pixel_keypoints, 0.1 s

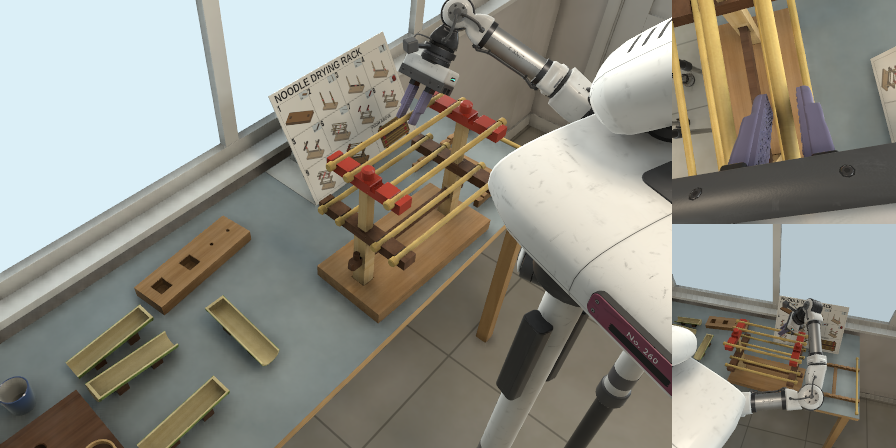R 151 -227 1288, -41 86 32, -70 -52 49, 22. Base. Camera 1100, 0 -69 -72

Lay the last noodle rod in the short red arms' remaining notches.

R603240494584327494569315495
